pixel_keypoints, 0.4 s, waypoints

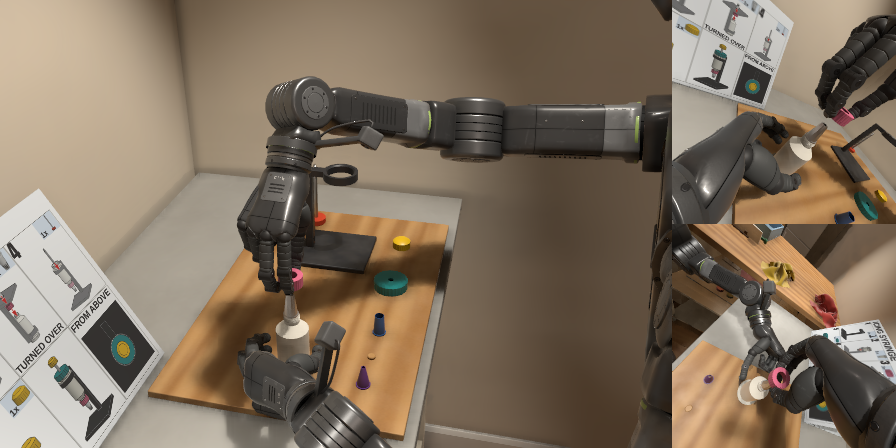R -62 68 927, 2 87 48, -32 46 -82, 26, tips 15 25 124, 24 67 126, 6 65 125, -10 43 56, -22 42 51. L -62 169 963, 20 -16 97, 98 9 -18, 57, tips 15 -11 125, 24 -84 126, 6 -82 126, -10 -40 66, -22 -40 59. Base. Camera 700, -1 -87 -49

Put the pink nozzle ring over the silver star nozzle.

R445461506456575499447593512t501512498i499492498m500496499r500500500l500500500 L431729514t500500499i500502499m500499500r500500500l501501501 B500500500
